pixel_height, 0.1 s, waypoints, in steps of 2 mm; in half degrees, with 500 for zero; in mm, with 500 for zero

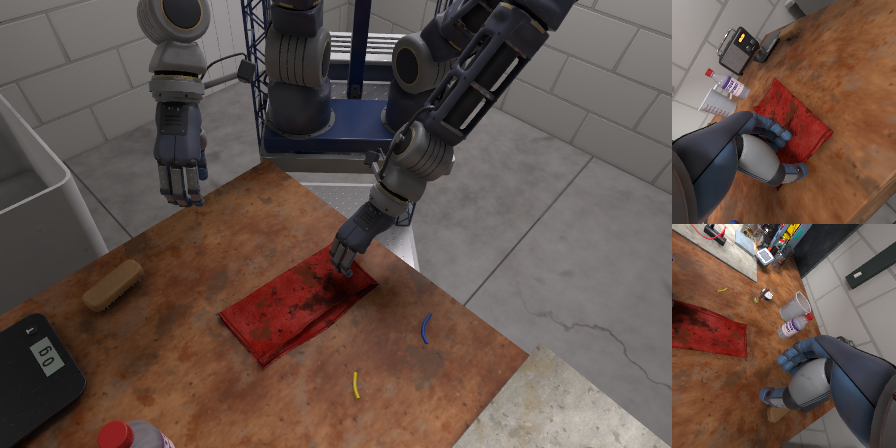R -174 420 416, 0 100 0, 1 0 -100, 37, tips 13 15 105, 17 64 105, 3 64 105, -11 65 102. L 53 587 424, -2 100 -2, 76 3 65, 37, tips 13 -15 105, 18 -64 105, 3 -64 106, -11 -64 102. Camera 1475, 4 76 64, 100 -5 0

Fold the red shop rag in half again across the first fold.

R198186527500500500501t500500500i500501500m500500500r500499500 L350255443500500500501t500501500i501500500m500501500r499500502
